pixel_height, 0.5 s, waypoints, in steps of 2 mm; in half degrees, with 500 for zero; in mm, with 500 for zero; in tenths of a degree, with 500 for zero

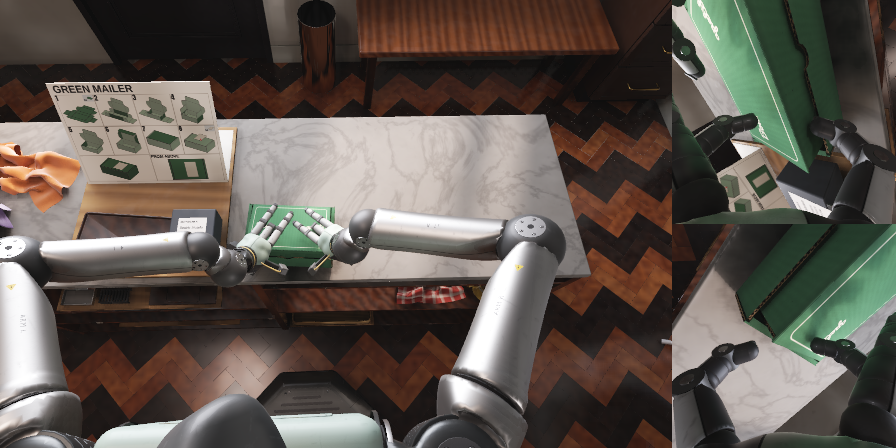R -10 997 380, -20 91 37, -73 -39 56, 50, tips 0 -34 130, 23 101 131, 0 33 131, -23 101 131. L -171 987 371, 19 83 53, -43 56 -71, 50, tips 0 35 131, 23 -103 129, 0 -33 132, -23 -101 130. Base. Camera 1940, 1 92 40, 100 -1 0

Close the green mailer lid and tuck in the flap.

R329245465500500500496t500501501i500502498m500496500r500503497 L260245488500500500499t500499500i500500500m500500500r500498499
